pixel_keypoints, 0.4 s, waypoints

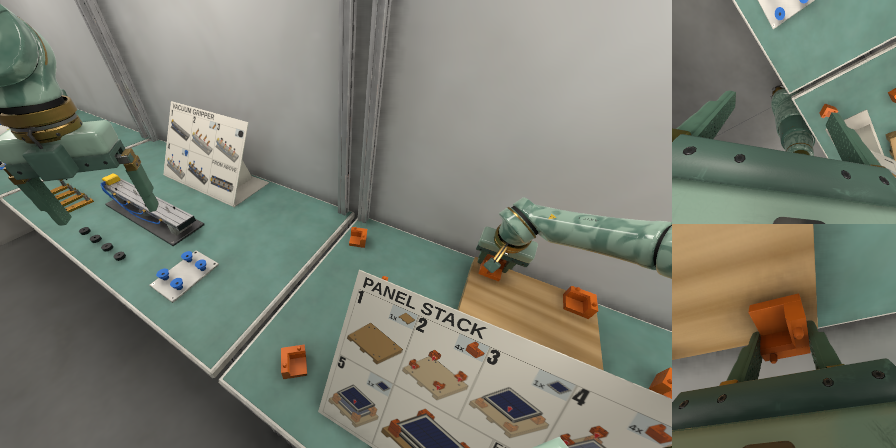R 417 104 725, 18 53 83, -85 -34 40, 49. L -345 -23 412, 0 75 67, 96 -18 20, 110. Base. Camera 618, 0 -75 -66

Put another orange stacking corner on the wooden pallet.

R669529511665567513642554506 L217360501319465500222486500 B500500500
